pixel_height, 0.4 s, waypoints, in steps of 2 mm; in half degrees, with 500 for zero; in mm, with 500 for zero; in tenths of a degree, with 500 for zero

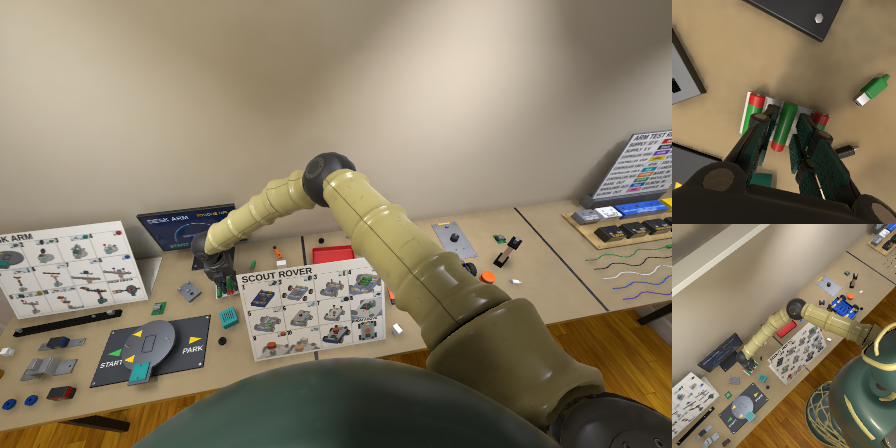R -392 873 498, 0 100 0, 95 0 30, 27. Base. Camera 1673, 0 74 67, 100 0 0

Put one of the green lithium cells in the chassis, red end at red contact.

R228283401500500500473 B500500500
